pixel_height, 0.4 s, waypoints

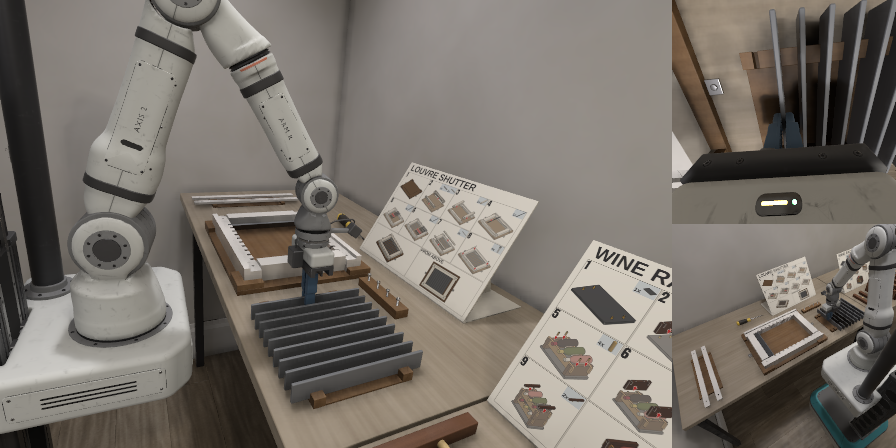R -19 406 715, 0 100 0, 44 0 -90, 5. Base. Camera 445, 3 32 95, 100 -9 0

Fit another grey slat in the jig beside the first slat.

R306270088504500502495 B500500500
